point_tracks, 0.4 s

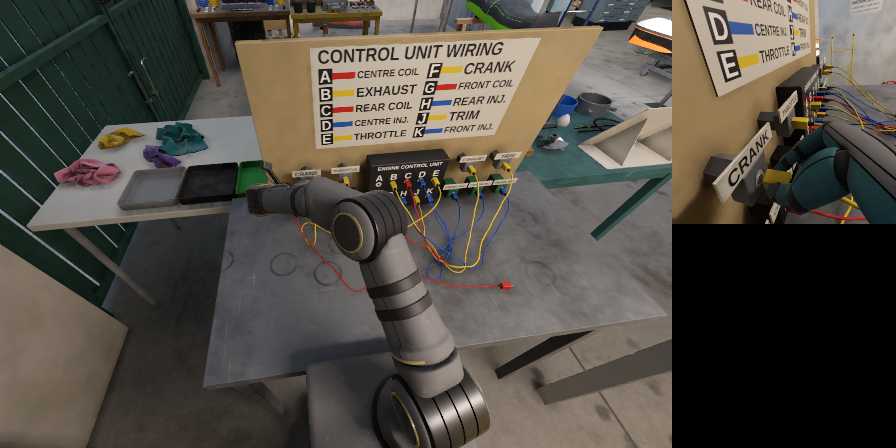R -83 -112 803, -11 -19 98, 99 -10 9, 2, tips 10 30 104, 14 52 106, 5 38 53. Base. Head -8 49. Camera 707, 0 -66 -75
0: (307.2, 187.2, 0.686)
1: (303.1, 185.2, 0.802)
2: (310.6, 184.6, 0.804)
3: (0.010, 0.030, 0.104)
4: (0.014, 0.052, 0.106)
5: (0.005, 0.038, 0.053)
base: (0.000, 0.000, 0.000)
head: (-0.141, 0.855)

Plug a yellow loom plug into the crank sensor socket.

0: (306.2, 185.9, 0.690)
1: (302.6, 184.0, 0.806)
2: (309.4, 183.4, 0.808)
3: (0.017, 0.054, 0.094)
4: (0.017, 0.027, 0.095)
